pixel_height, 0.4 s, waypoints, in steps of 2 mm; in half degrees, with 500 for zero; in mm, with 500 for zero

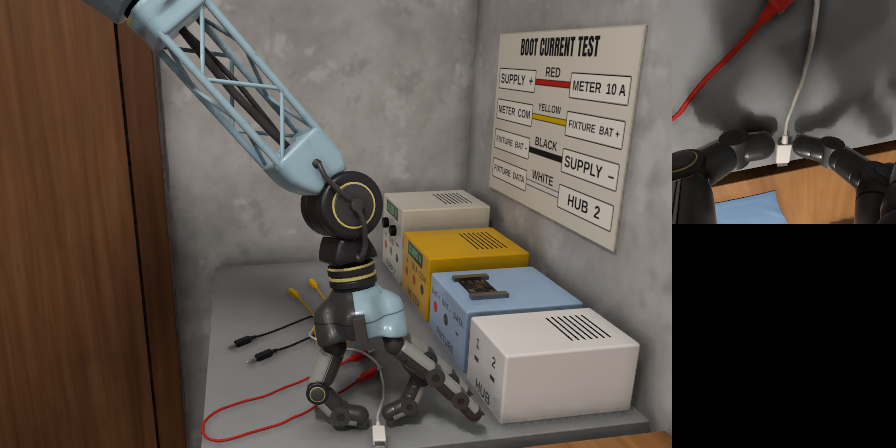R 51 449 643, 16 97 -18, 99 -16 1, 16, tips 0 -21 158, 30 117 163, 0 18 160, -30 118 163. Camera 1261, 0 28 96, 100 0 0

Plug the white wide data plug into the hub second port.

R376411411498500503501t500499500i500507494m500501500r500507494
